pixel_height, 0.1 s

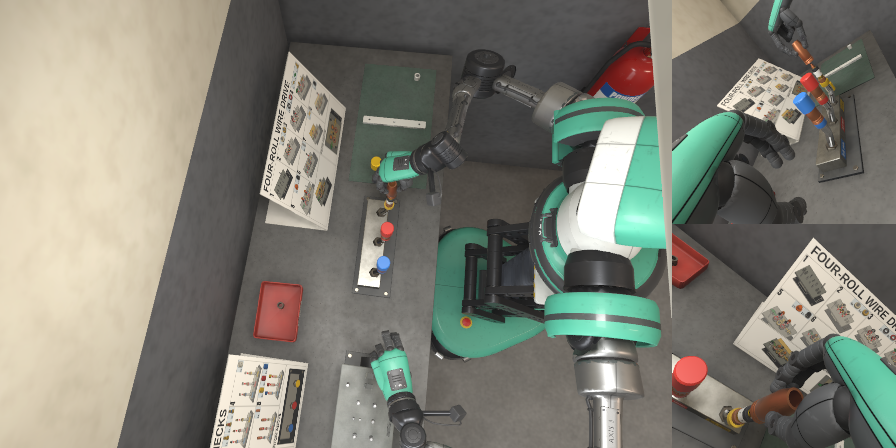R 91 1042 409, 3 100 -2, -99 3 14, 17, tips 15 30 124, 23 61 125, 7 64 125, -10 43 56, -22 41 51. L 78 1073 22, -9 91 39, 20 40 -89, 37, tips 15 -21 124, 24 -73 125, 6 -73 125, -10 -41 66, -21 -40 59. Base. Camera 1281, -5 96 29, 100 5 0

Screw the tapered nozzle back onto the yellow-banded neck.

R391188236502500503486t503528489i498487496m499484493r500500500l500500500 L391348208500500500499t500500500m500500500r500500500l500500500 B500500500
